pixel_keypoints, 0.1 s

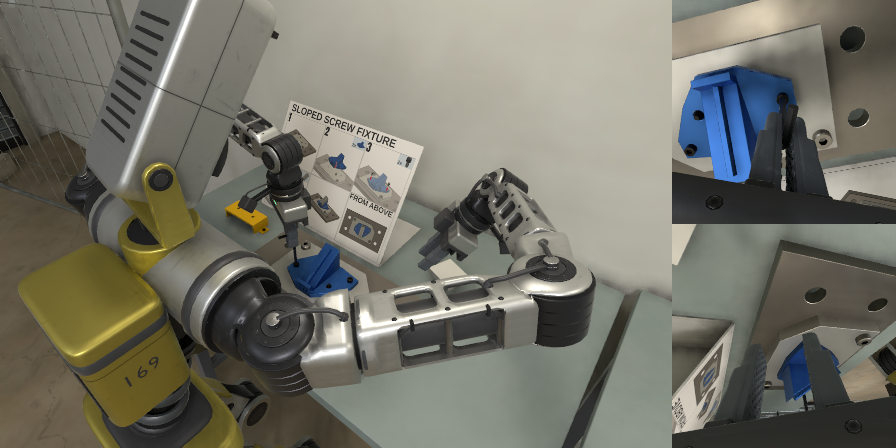R 182 68 842, -51 60 62, -20 62 -76, 30. L -95 33 891, 2 77 63, -40 -58 71, 6. Base. Camera 713, -1 -78 -63

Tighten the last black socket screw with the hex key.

R615479512572516508571540509 L450449495453514492457522498 B500500500
